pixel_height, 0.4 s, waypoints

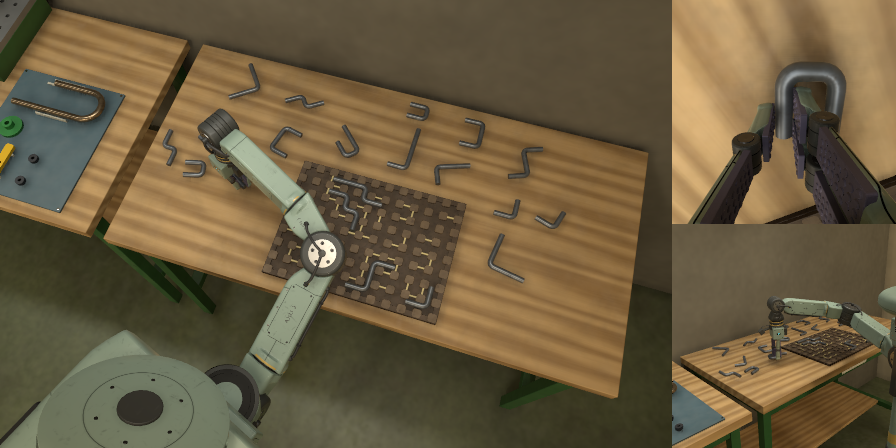R -292 1292 676, 0 100 0, 73 0 68, 13. Base. Camera 1332, -3 92 39, 100 3 0

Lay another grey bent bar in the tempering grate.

R239178068500513500487
